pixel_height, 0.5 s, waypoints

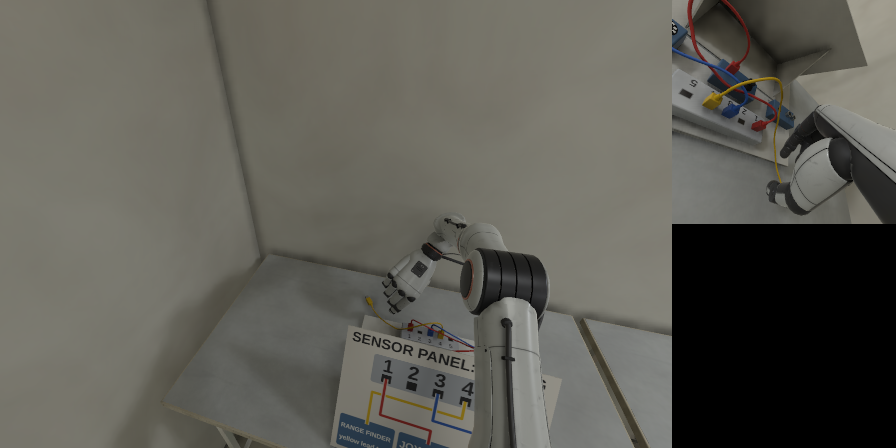R 203 735 593, -26 94 20, -62 0 -79, 26, tips 22 33 176, 22 99 178, 9 62 105, -14 57 94, -31 55 84. Base. Camera 815, 0 58 81, 100 0 0

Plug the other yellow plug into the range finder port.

R396298090504513504499t500500500i500500500m500500500r500500500l500500500 B500500500
